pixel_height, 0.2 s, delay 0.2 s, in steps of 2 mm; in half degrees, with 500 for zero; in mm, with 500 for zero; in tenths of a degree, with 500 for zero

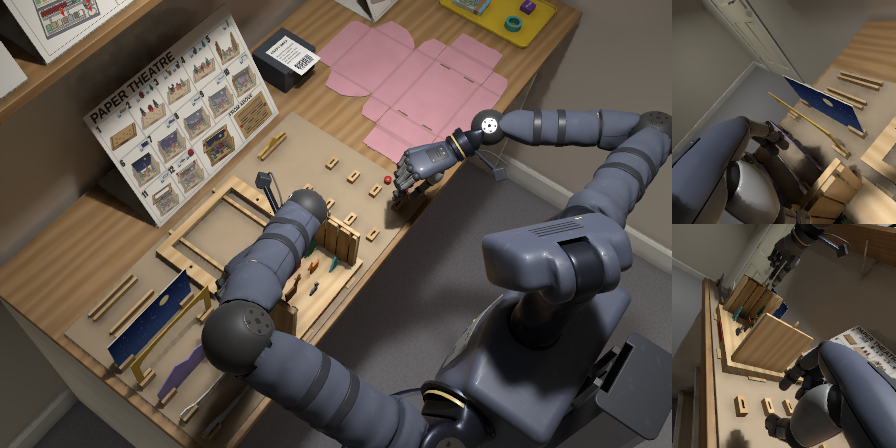R 228 1248 829, -38 91 -17, -83 -42 -36, 17, tips 14 24 124, 15 69 126, 6 43 74, -10 40 66, -21 39 60. L -86 1185 580, -3 100 2, 82 1 57, 71, tips 15 -4 124, 24 -89 125, 6 -90 125, -10 -40 66, -22 -39 60. Base. Camera 2194, 6 85 52, 100 -7 0

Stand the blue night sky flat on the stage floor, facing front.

R404195473500500500501t500500500i500500500m500500500r500500500l500500500 L219288501500536500464t500481500i500520500m500520500r500500500l500500501 B500500500
